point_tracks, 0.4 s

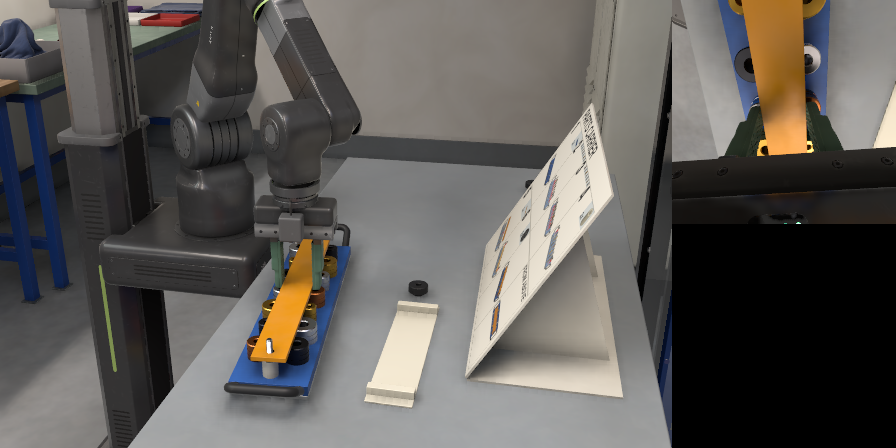R -55 80 1170, 2 92 39, 99 4 -14, 43. Base. Camera 584, -1 -92 -38
0: (294.5, 200.6, 1.123)
1: (276.0, 276.7, 1.174)
2: (319.0, 278.9, 1.165)
base: (0.000, 0.000, 0.000)

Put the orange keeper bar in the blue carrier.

0: (294.8, 202.5, 1.124)
1: (272.6, 278.2, 1.176)
2: (323.0, 280.8, 1.166)
